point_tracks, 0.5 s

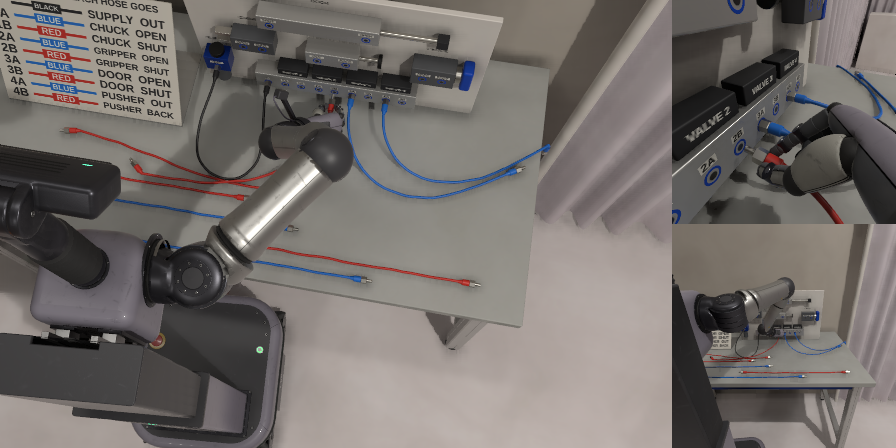R -9 -256 1576, 9 -51 86, 100 8 -6, 4, tips 14 26 105, 14 48 106, 6 37 56, -9 35 50. Base. Camera 2281, -2 -30 -95
0: (325.5, 128.3, 1.473)
1: (325.6, 106.7, 1.577)
2: (336.3, 107.4, 1.575)
3: (0.014, 0.026, 0.105)
4: (0.014, 0.048, 0.106)
5: (0.006, 0.037, 0.056)
6: (-0.009, 0.035, 0.050)
base: (0.000, 0.000, 0.000)

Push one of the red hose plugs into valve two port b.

0: (327.5, 127.0, 1.479)
1: (328.3, 105.5, 1.582)
2: (337.3, 106.1, 1.581)
3: (0.015, 0.034, 0.103)
4: (0.015, 0.041, 0.103)
5: (0.006, 0.037, 0.055)
6: (-0.009, 0.035, 0.049)
